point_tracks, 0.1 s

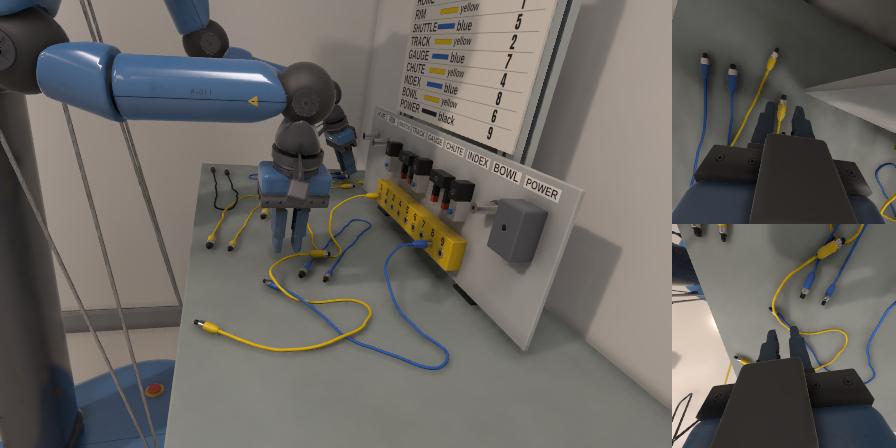R -75 26 621, -17 84 52, 95 -1 32, 18. L 36 -163 1192, 26 80 55, 47 39 -79, 27. Base. Camera 362, 12 -92 -38
0: (294.8, 168.9, 0.559)
1: (273.3, 240.6, 0.615)
2: (298.1, 239.9, 0.628)
10: (336.5, 129.2, 1.126)
11: (351.2, 169.4, 1.173)
12: (343.3, 164.8, 1.210)
base: (0.000, 0.000, 0.000)

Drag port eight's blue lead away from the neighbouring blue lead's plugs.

0: (295.1, 170.1, 0.557)
1: (275.3, 241.1, 0.617)
2: (300.6, 242.2, 0.624)
